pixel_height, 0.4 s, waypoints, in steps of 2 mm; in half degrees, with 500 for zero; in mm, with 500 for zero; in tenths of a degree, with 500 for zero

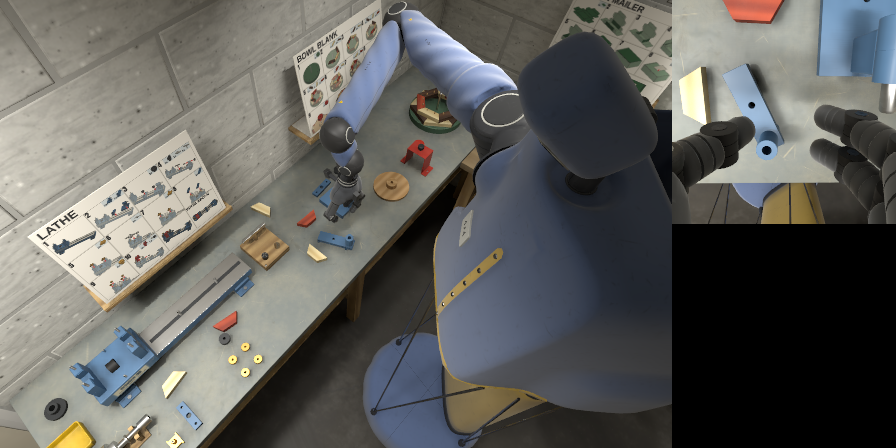R 20 1114 755, -6 100 6, 71 0 71, 46, tips 0 -35 177, 15 33 179, -15 33 178. Base. Camera 2106, 0 84 54, 100 0 0

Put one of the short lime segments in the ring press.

R317247467500494500501t500500500i500500500m500500500 B500500500
